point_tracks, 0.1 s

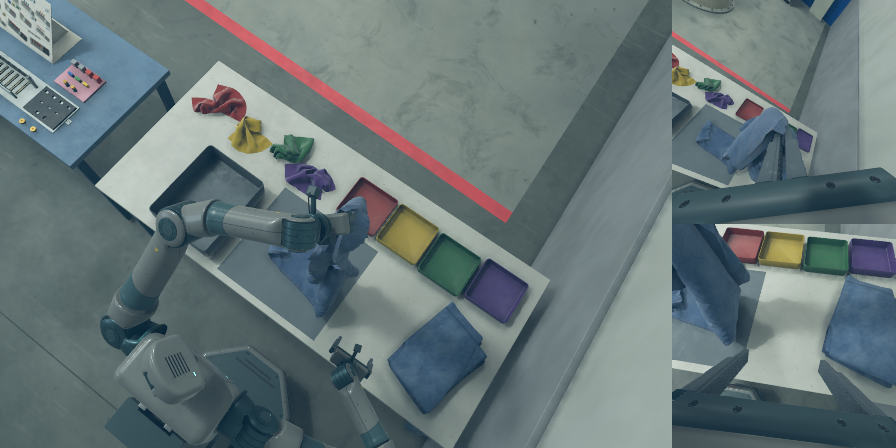R 68 468 1898, 16 -8 98, 82 57 -9, 128. L 35 -18 1336, 44 -14 89, 89 -8 -45, 6. Base. Camera 2976, 5 -34 -94
0: (348.9, 361.1, 1.780)
1: (337.0, 338.2, 1.904)
2: (369.9, 361.8, 1.891)
10: (327.6, 222.9, 1.230)
11: (353.0, 215.7, 1.331)
12: (343.9, 216.6, 1.342)
base: (0.000, 0.000, 0.000)

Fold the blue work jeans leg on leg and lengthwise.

0: (331.0, 351.4, 1.824)
1: (321.9, 327.9, 1.947)
2: (354.0, 351.1, 1.933)
10: (327.3, 223.0, 1.229)
11: (352.6, 215.8, 1.329)
12: (344.1, 216.6, 1.340)
